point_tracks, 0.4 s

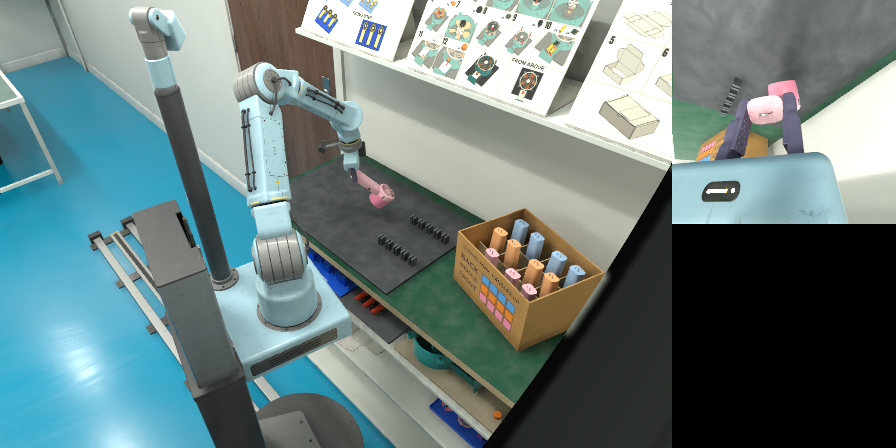R 59 -168 1611, 16 73 66, 4 -68 74, 35. Base. Camera 1085, -7 -78 -63
0: (348.4, 137.1, 1.532)
1: (353.7, 174.7, 1.591)
2: (354.0, 164.2, 1.631)
base: (0.000, 0.000, 0.000)

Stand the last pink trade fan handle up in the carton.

0: (360.3, 137.8, 1.464)
1: (352.4, 174.8, 1.533)
2: (359.4, 167.0, 1.562)
